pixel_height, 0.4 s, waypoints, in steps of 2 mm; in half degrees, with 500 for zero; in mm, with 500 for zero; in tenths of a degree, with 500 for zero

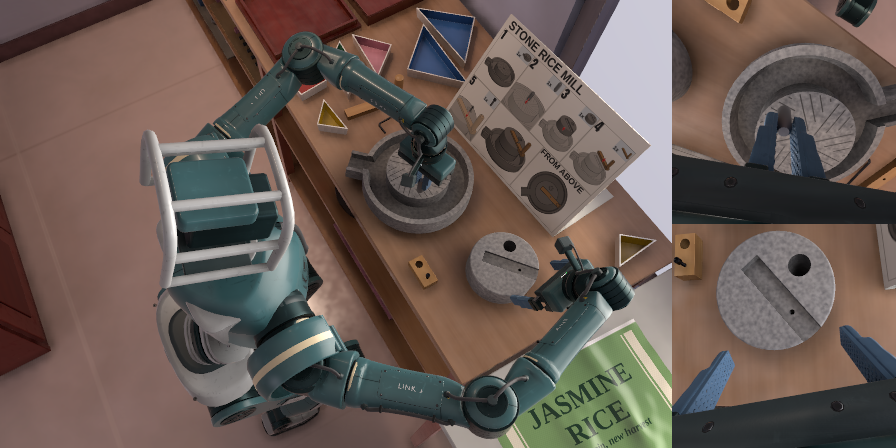R 369 1148 388, -30 88 36, 78 1 63, 110. L 139 1096 605, 0 100 0, -72 0 70, 15. Base. Camera 2027, -4 91 42, 100 4 0

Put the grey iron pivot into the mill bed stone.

R536282440500500500500 L420149471501485500485 B500500500
